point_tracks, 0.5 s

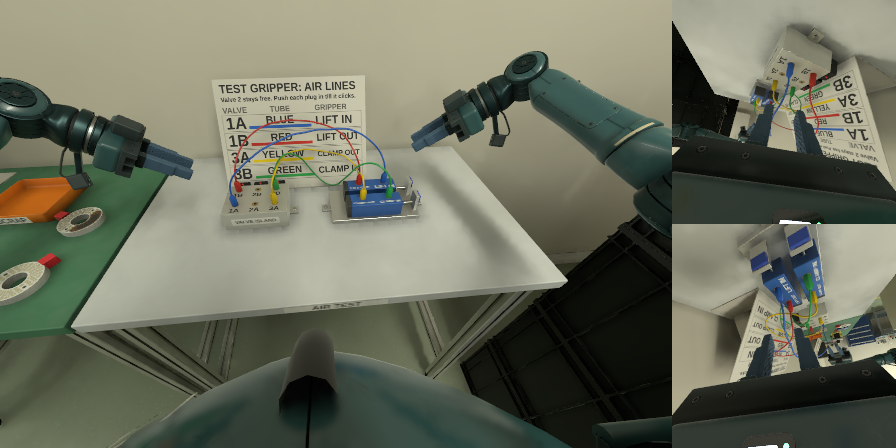R 184 -187 559, -75 37 55, -16 70 -69, 29. L -294 -110 484, 72 24 65, -37 -66 65, 29. Base. Head -4 45. Camera 435, 0 -70 -71
0: (473.3, 107.0, 0.494)
1: (416.2, 135.0, 0.576)
2: (417.7, 145.4, 0.542)
10: (102.3, 137.9, 0.406)
11: (184.4, 160.2, 0.501)
12: (183.8, 173.2, 0.468)
base: (0.000, 0.000, 0.000)
head: (-0.075, 0.789)

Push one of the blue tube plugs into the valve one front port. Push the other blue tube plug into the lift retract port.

0: (475.8, 103.2, 0.489)
1: (417.8, 132.1, 0.571)
2: (419.4, 142.4, 0.537)
10: (98.3, 133.9, 0.401)
11: (182.2, 157.1, 0.495)
12: (181.3, 170.1, 0.463)
